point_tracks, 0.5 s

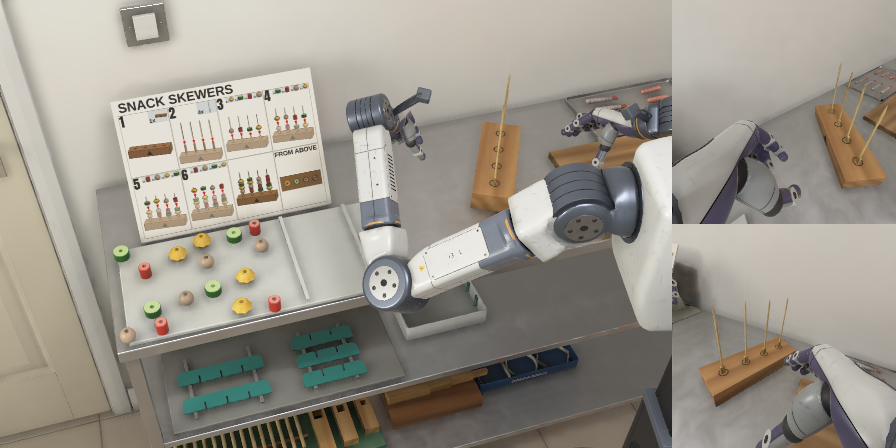R 511 -154 1747, -47 65 59, -31 -75 58, 96, tips 15 -12 123, 21 106 124, 4 106 125, -13 107 122, -28 104 102. L 172 -160 1730, 51 61 61, 2 70 -72, 21, tips 15 -22 124, 15 -71 126, 6 -44 74, -10 -40 66, -22 -39 60. Base. Camera 1261, -1 -72 -69
0: (618.6, 106.9, 1.676)
1: (593.4, 169.1, 1.714)
2: (566.9, 130.1, 1.781)
3: (0.015, -0.012, 0.123)
4: (0.021, 0.106, 0.124)
5: (0.004, 0.106, 0.125)
6: (-0.013, 0.107, 0.122)
7: (-0.028, 0.104, 0.102)
10: (391.0, 105.0, 1.658)
11: (419.4, 151.5, 1.716)
12: (417.5, 139.2, 1.745)
13: (0.015, -0.022, 0.124)
14: (0.015, -0.071, 0.126)
15: (0.006, -0.044, 0.074)
16: (-0.010, -0.040, 0.066)
17: (-0.022, -0.039, 0.060)
base: (0.000, 0.000, 0.000)

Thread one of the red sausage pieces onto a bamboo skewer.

0: (631.3, 104.1, 1.683)
1: (606.3, 166.2, 1.720)
2: (578.9, 127.6, 1.787)
10: (390.8, 105.2, 1.658)
11: (419.2, 151.7, 1.717)
12: (417.3, 139.4, 1.746)
13: (0.015, -0.022, 0.125)
16: (-0.010, -0.041, 0.066)
17: (-0.021, -0.039, 0.060)
base: (-0.009, 0.030, -0.006)
